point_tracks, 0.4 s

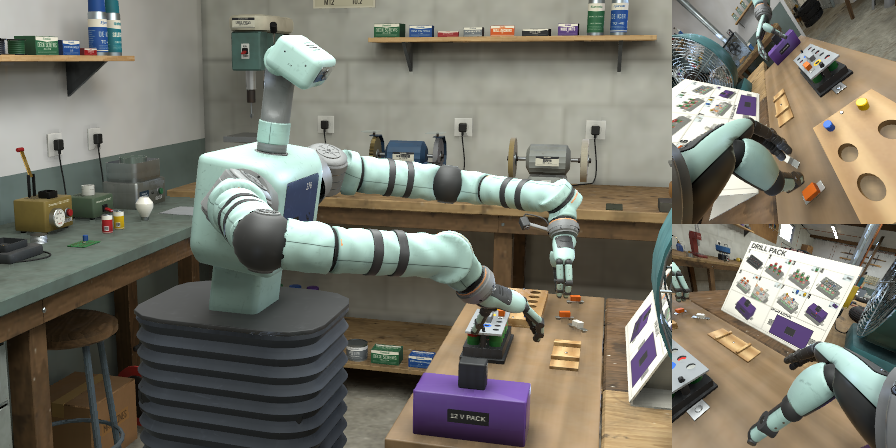R 283 178 1463, 7 76 65, 99 2 -14, 81, tips 13 -10 103, 18 89 104, 3 90 105. L 468 138 1836, 0 98 18, 5 -18 98, 26, tips 13 -20 104, 17 -59 106, 4 -59 106. Base. Camera 542, 0 -98 -18
0: (508.6, 278.3, 1.386)
1: (474.2, 328.7, 1.471)
2: (535.6, 331.2, 1.456)
3: (0.013, -0.010, 0.103)
4: (0.018, 0.089, 0.104)
5: (0.003, 0.090, 0.105)
10: (561.7, 232.7, 1.815)
11: (556.6, 286.3, 1.859)
12: (561.1, 291.8, 1.813)
13: (0.013, -0.020, 0.104)
14: (0.017, -0.059, 0.106)
15: (0.004, -0.059, 0.106)
base: (0.000, 0.000, 0.000)

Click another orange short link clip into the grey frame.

0: (508.6, 278.4, 1.386)
1: (474.1, 328.7, 1.471)
2: (535.5, 331.2, 1.456)
10: (566.2, 247.2, 1.835)
11: (561.4, 299.7, 1.880)
12: (565.4, 305.8, 1.834)
15: (0.004, -0.060, 0.106)
